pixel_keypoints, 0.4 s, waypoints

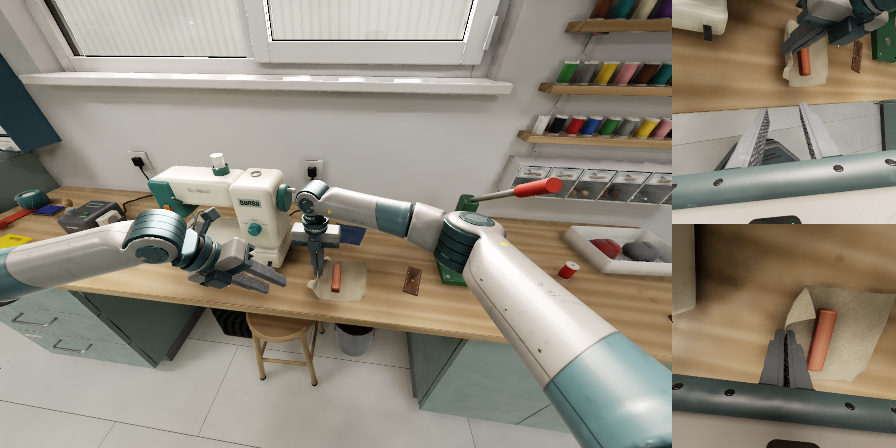R -54 143 722, -1 79 61, 100 6 -7, 3. L -152 144 559, 52 48 71, 85 -40 -36, 44. Base. Camera 588, 0 -80 -61

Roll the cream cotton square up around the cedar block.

R511519472496560471500562475 L394562500 B500500500
